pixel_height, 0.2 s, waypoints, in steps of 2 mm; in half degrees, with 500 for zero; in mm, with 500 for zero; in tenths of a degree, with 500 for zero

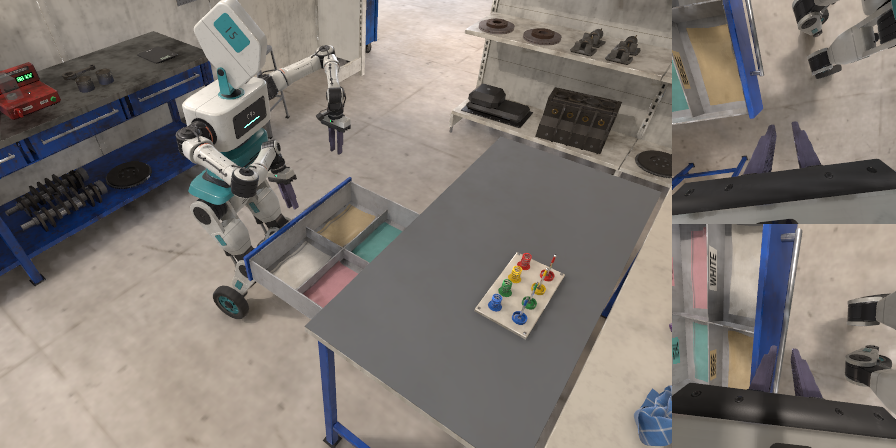R -210 1239 1476, 26 94 -21, -72 34 61, 27. L -25 1140 1735, 0 100 -1, -77 0 64, 30. Base. Camera 2052, -2 67 74, 100 2 0

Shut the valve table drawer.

R293209396500500500500 L335149456 B500500500
